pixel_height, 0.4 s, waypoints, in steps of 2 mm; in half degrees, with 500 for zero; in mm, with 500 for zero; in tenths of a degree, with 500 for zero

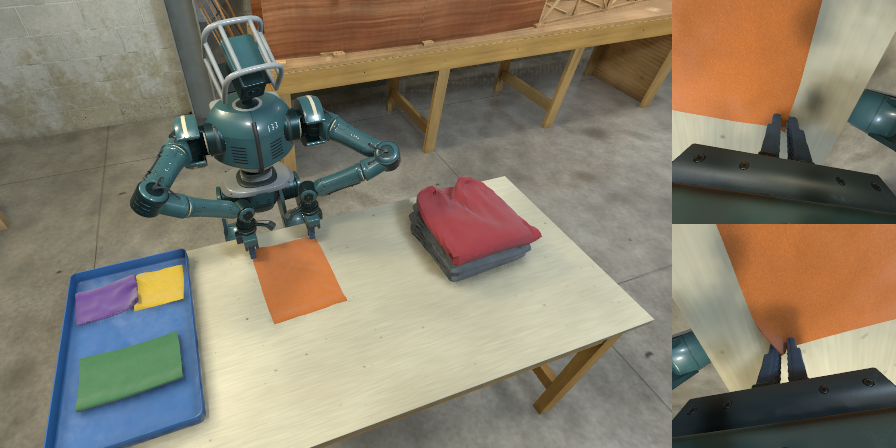R -304 1119 985, 1 100 -3, 33 -4 -94, 10. L -94 1120 1085, 1 100 -3, -33 3 94, 10. Base. Camera 1938, 0 70 71, 100 0 0

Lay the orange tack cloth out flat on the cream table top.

R251251410515500505520 L309232410514500505520 B500500500
